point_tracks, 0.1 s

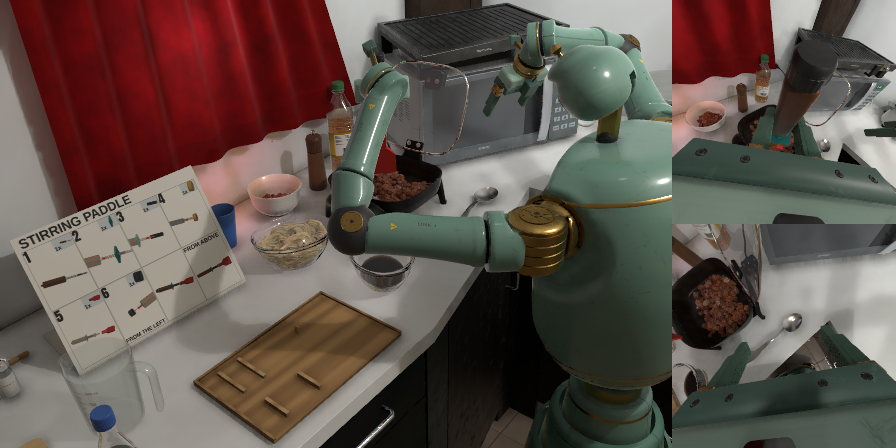R 414 -290 1612, -17 54 82, 88 -29 37, 98. L 97 -294 1461, 3 -17 99, 100 -7 -4, 26. Base. Camera 1801, -8 -86 -51
0: (524.6, 68.3, 1.513)
1: (485.2, 109.9, 1.590)
2: (523.3, 99.0, 1.634)
10: (381.0, 88.1, 1.343)
11: (389.2, 89.3, 1.460)
12: (368.3, 90.9, 1.462)
base: (0.000, 0.000, 0.000)

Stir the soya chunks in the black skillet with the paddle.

0: (524.7, 68.3, 1.513)
1: (485.4, 109.9, 1.589)
2: (523.4, 99.0, 1.634)
10: (381.0, 88.1, 1.342)
11: (383.3, 89.6, 1.460)
12: (374.2, 90.4, 1.461)
base: (-0.002, -0.004, -0.046)
